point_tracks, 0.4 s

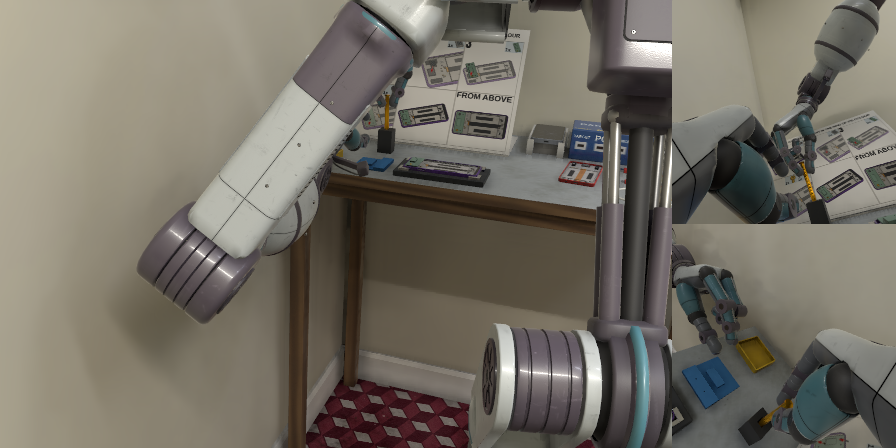R 114 -278 1575, -1 94 35, -100 2 -8, 0, tips 21 46 153, 24 71 155, 9 55 84. L 56 -200 1460, 43 5 90, 1 100 -6, 12, tips 22 -35 154, 23 -82 155, 9 -54 92. Base. Camera 1254, 3 -93 -37
0: (388.6, 42.3, 1.533)
1: (391.0, 97.8, 1.576)
2: (382.1, 97.8, 1.574)
3: (0.021, 0.046, 0.153)
4: (0.024, 0.071, 0.155)
5: (0.009, 0.055, 0.084)
10: (337.7, 114.8, 1.352)
11: (362.4, 133.5, 1.459)
12: (362.2, 117.9, 1.461)
13: (0.022, -0.035, 0.154)
14: (0.023, -0.082, 0.155)
15: (0.009, -0.054, 0.092)
base: (0.000, 0.000, 0.000)

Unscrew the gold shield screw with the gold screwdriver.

0: (389.0, 32.7, 1.526)
1: (391.4, 88.7, 1.569)
2: (382.4, 88.7, 1.567)
3: (0.022, 0.052, 0.151)
4: (0.025, 0.066, 0.153)
5: (0.009, 0.055, 0.081)
10: (337.7, 114.8, 1.352)
11: (362.4, 133.6, 1.459)
12: (362.2, 117.8, 1.461)
15: (0.009, -0.054, 0.093)
